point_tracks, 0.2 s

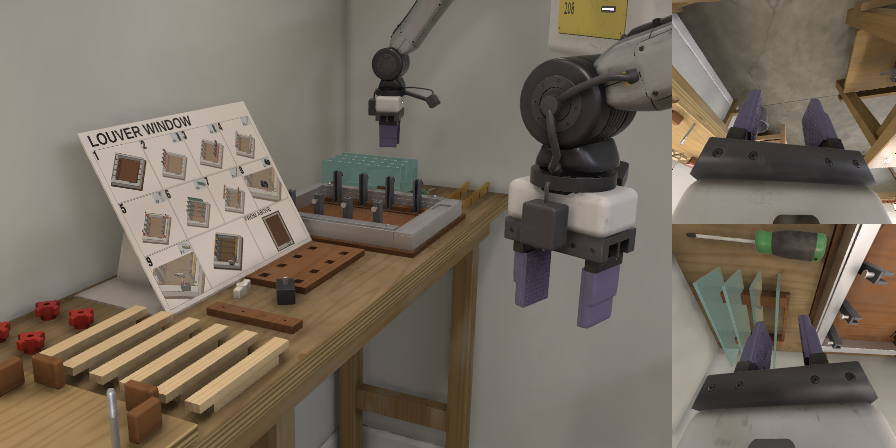R 123 -193 1758, 0 96 28, -21 28 -94, 36. L 199 66 672, 0 96 27, 66 21 -73, 52. Base. Camera 453, 0 -96 -28
0: (389.6, 86.3, 1.725)
1: (390.3, 137.0, 1.785)
2: (386.8, 141.2, 1.732)
10: (573.0, 163.4, 0.640)
11: (598.9, 309.7, 0.646)
12: (527.2, 286.9, 0.699)
base: (0.000, 0.000, 0.000)

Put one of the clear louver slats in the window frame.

0: (387.6, 84.7, 1.730)
1: (389.8, 135.5, 1.787)
2: (383.5, 139.2, 1.740)
10: (573.0, 163.4, 0.639)
11: (598.8, 309.6, 0.646)
12: (527.2, 286.9, 0.698)
